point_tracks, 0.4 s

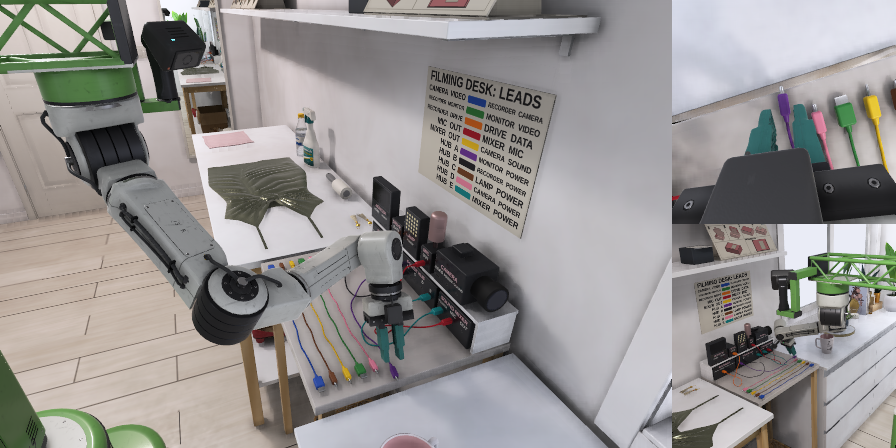R 119 273 847, 11 99 8, -97 12 -20, 21. Base. Camera 1492, -1 -88 -48
0: (385.5, 296.9, 0.837)
1: (400.2, 350.5, 0.851)
2: (381.9, 354.2, 0.843)
base: (0.000, 0.000, 0.000)

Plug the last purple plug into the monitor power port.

0: (385.8, 299.4, 0.838)
1: (400.6, 352.9, 0.851)
2: (382.3, 356.6, 0.843)
